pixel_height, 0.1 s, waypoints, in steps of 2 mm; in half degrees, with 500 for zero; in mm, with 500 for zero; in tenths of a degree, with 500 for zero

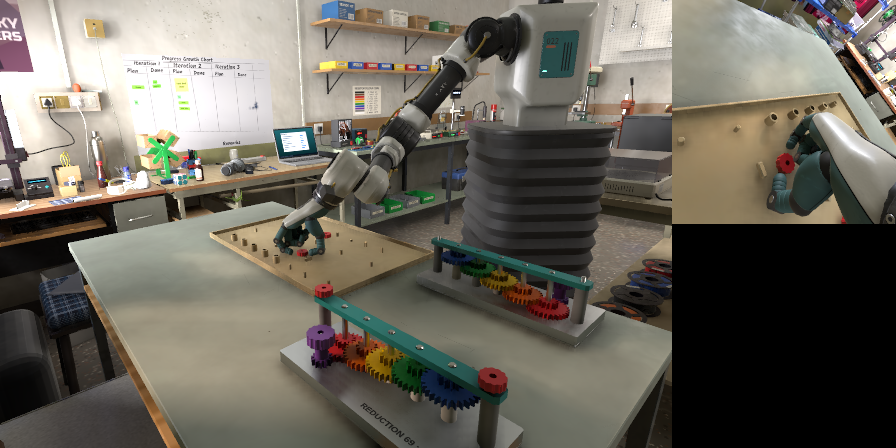R -87 338 845, 0 100 0, -98 0 20, 21, tips 17 22 107, 17 72 108, 6 44 74, -10 40 66, -22 39 59. Base. Camera 1160, -1 30 95, 100 3 0

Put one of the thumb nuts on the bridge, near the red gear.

R301256411500500500501t500500500i501501500m500500500r500500499l500500500
